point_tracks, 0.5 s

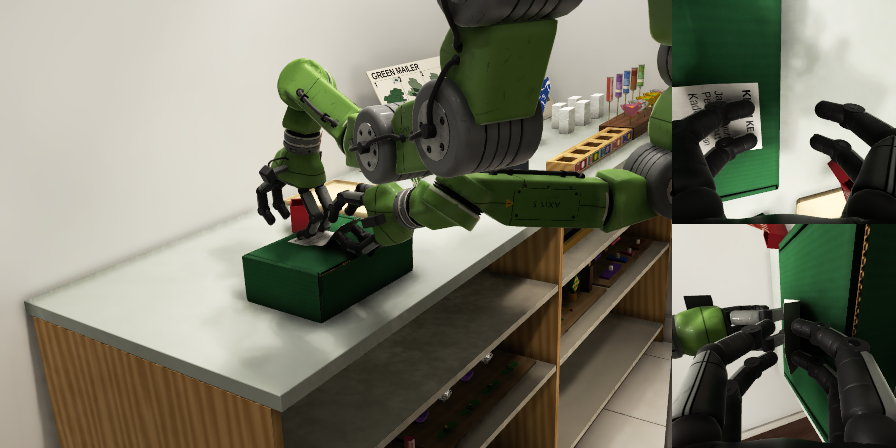R 17 -1 1214, -59 13 80, 32 95 7, 15, tips 19 -15 147, 18 15 147, -18 15 147, -18 -15 147. L -75 7 1303, -12 88 45, -77 -37 52, 53, tips 19 35 134, 18 -34 134, -18 -34 134, -18 34 134. Base. Camera 1297, -7 -95 -31
0: (393.6, 211.4, 1.118)
1: (342.1, 212.0, 1.212)
2: (348.8, 232.4, 1.215)
3: (0.019, -0.015, 0.147)
4: (0.018, 0.015, 0.147)
5: (-0.018, 0.015, 0.147)
6: (-0.018, -0.015, 0.147)
10: (298.4, 163.1, 1.249)
11: (276.6, 219.1, 1.322)
12: (307.5, 234.8, 1.284)
13: (0.019, 0.035, 0.134)
14: (0.018, -0.034, 0.134)
15: (-0.018, -0.034, 0.134)
16: (-0.018, 0.034, 0.134)
base: (0.000, 0.000, 0.000)

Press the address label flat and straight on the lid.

0: (407.2, 208.1, 1.100)
1: (353.8, 209.2, 1.194)
2: (360.6, 229.5, 1.197)
5: (-0.018, 0.014, 0.146)
10: (299.0, 166.9, 1.249)
11: (275.9, 222.0, 1.324)
12: (308.9, 239.0, 1.283)
14: (0.018, -0.039, 0.137)
15: (-0.018, -0.038, 0.136)
